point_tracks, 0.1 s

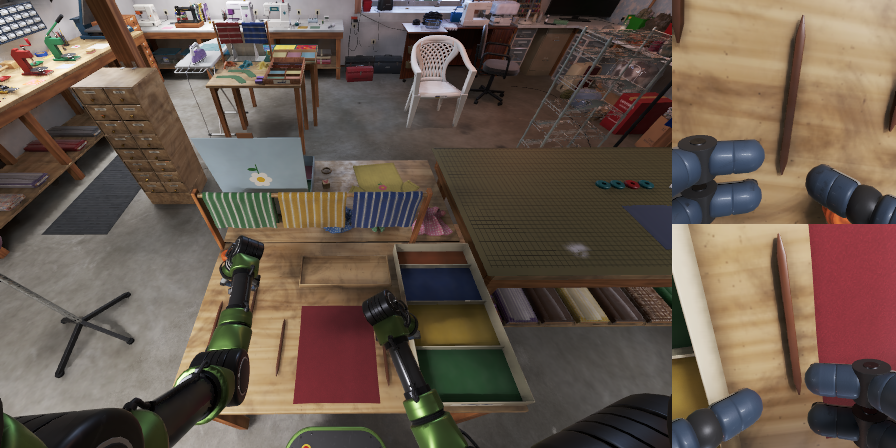R 183 362 834, -1 66 75, -100 -3 2, 21, tips 0 -20 130, 12 19 131, -12 19 131. L -328 229 954, 2 66 75, -100 4 -1, 21, tips 0 20 129, 12 -18 130, -12 -18 130. Base. Head 0 48. Camera 1020, 0 -67 -74
0: (400.7, 323.9, 0.744)
1: (400.0, 338.6, 0.834)
2: (386.8, 338.1, 0.834)
3: (0.000, -0.020, 0.130)
4: (0.012, 0.019, 0.131)
5: (-0.012, 0.019, 0.131)
10: (233.5, 269.0, 0.864)
11: (237.9, 287.1, 0.954)
12: (249.3, 286.6, 0.954)
13: (0.000, 0.020, 0.129)
14: (0.012, -0.018, 0.130)
15: (-0.012, -0.018, 0.130)
base: (0.000, 0.000, 0.000)
head: (-0.001, 0.837)

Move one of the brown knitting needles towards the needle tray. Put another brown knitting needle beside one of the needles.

0: (398.1, 324.1, 0.743)
1: (398.1, 338.9, 0.832)
2: (384.9, 339.0, 0.832)
10: (231.9, 268.5, 0.865)
11: (235.9, 286.5, 0.954)
12: (247.3, 286.5, 0.954)
14: (0.012, -0.018, 0.131)
15: (-0.012, -0.018, 0.131)
head: (-0.004, 0.837)
